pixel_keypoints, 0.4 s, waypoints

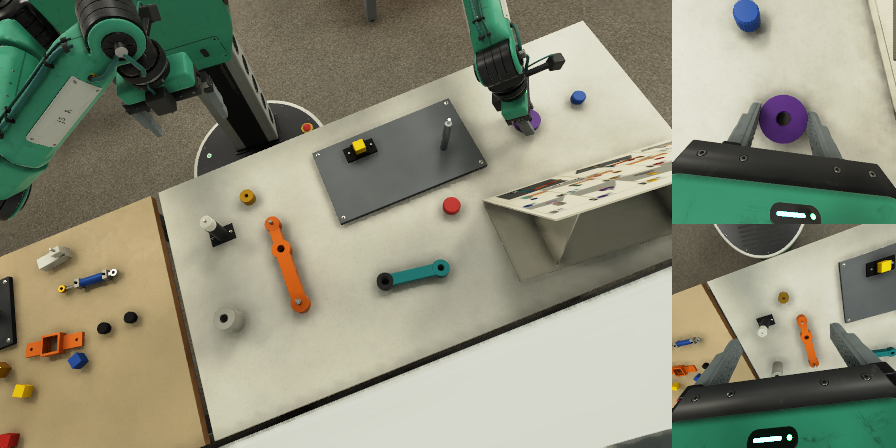R -255 -182 719, 14 33 93, 96 -26 -5, 110. L 444 -244 958, 61 32 72, -11 94 -33, 57. Camera 891, -14 -34 -93

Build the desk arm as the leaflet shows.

R315273500318358500389327500 L675293487691356490690319487
